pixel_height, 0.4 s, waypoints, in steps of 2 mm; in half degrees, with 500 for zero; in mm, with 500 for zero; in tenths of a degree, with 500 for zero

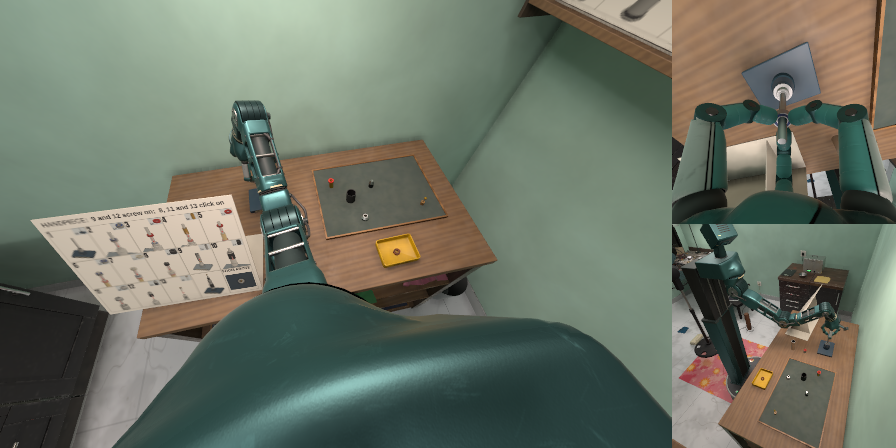R -250 542 515, 0 100 0, 78 0 -62, 16, tips 0 -17 136, 13 7 136, -15 8 136. Base. Camera 1493, 0 86 52, 100 0 0

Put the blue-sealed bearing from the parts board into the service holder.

R262183451500500500485t500504497i494496496m506495496 B500500500
